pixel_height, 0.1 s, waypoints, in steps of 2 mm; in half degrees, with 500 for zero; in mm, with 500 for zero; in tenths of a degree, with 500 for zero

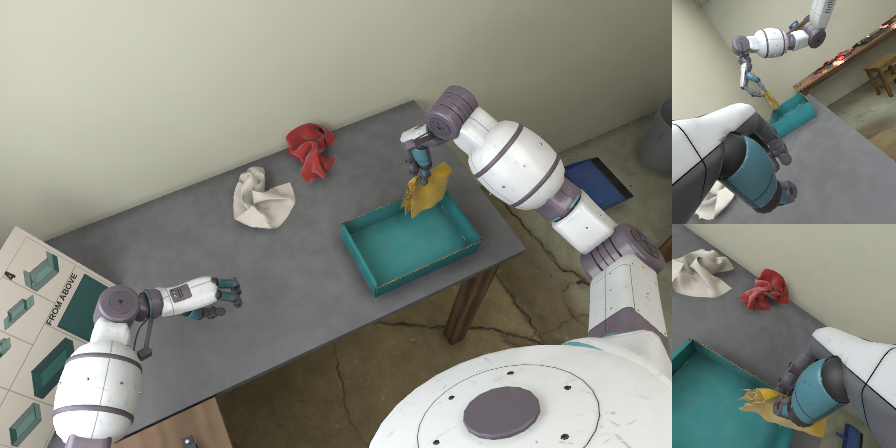R 167 1078 788, 14 95 -28, -41 32 86, 0, tips 21 46 154, 30 65 155, 6 64 155. L -297 1174 496, 37 91 19, -81 42 -42, 25, tips 21 -36 153, 30 -80 155, 6 -80 155. Base. Camera 2007, -3 85 52, 100 4 0

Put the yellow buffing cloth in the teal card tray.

R417175457504500502500t501513496i500490496m500497498 L226305416500500499499t500500500i500502500m500501500 B500500500
